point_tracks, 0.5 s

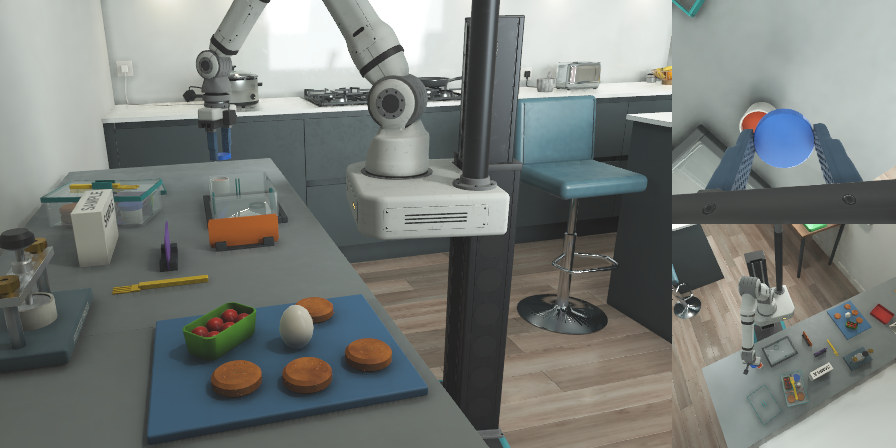R -301 -184 1475, 0 94 33, 36 -31 88, 51. Base. Camera 383, -2 -95 -32
0: (216.2, 105.8, 1.435)
1: (212.0, 155.2, 1.443)
2: (226.7, 149.8, 1.506)
base: (0.000, 0.000, 0.000)

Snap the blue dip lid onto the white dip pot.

0: (215.2, 119.9, 1.413)
1: (209.0, 169.3, 1.429)
2: (226.0, 164.0, 1.482)
